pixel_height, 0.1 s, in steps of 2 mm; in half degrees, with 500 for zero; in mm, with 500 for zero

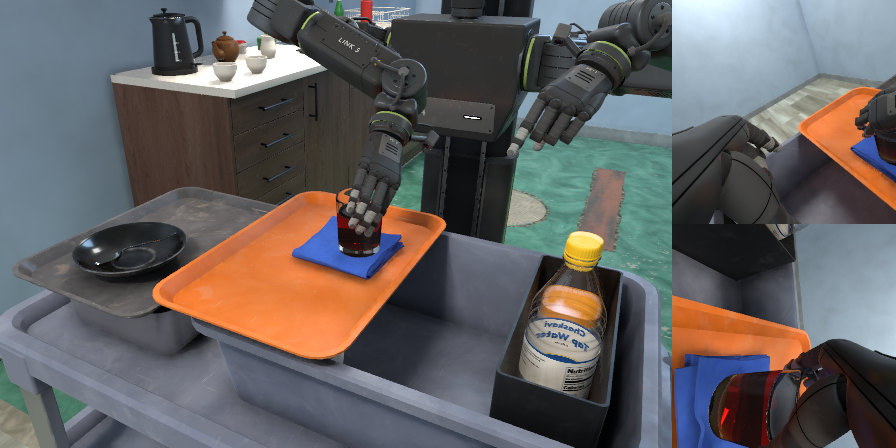R 37 324 706, -50 86 -5, 11 0 -99, 81, tips 13 -10 103, 17 88 105, 3 89 105, -10 90 102, -24 88 86. L 245 207 655, -38 92 8, 61 18 77, 60, tips 13 10 103, 13 -87 104, 5 -37 62, -8 -34 56, -18 -32 50. Camera 1291, 0 43 90, 100 0 0

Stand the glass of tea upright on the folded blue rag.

R361195498500500500500t500501501i500502500m500500500r500499500l500500500 L526146542500500500500t500499501i500498500m500500499r499499499l500500500
